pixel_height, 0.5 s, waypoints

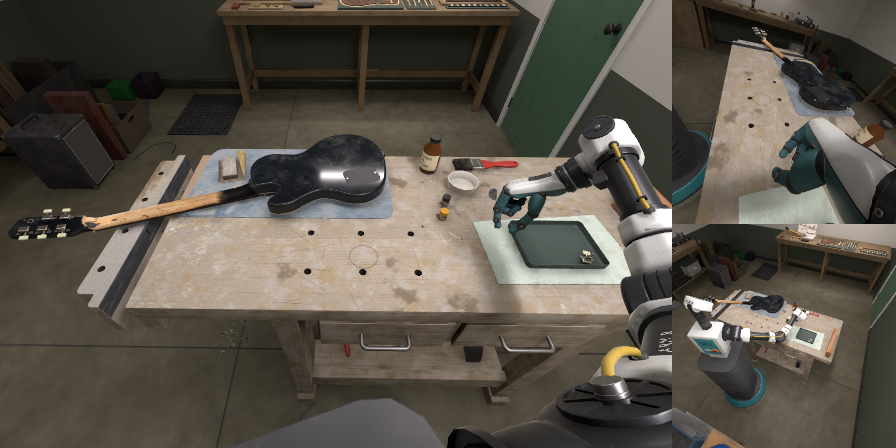R 381 518 460, -18 94 -29, -85 0 53, 7, tips 15 31 125, 15 62 125, 6 44 74, -10 40 66, -21 39 60. Base. Head -18 48. Camera 662, 0 74 67, 100 0 0

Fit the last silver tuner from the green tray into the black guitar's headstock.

R505225143500500500499t500500500i500501500m500500500r500500500l500500500 B463416526
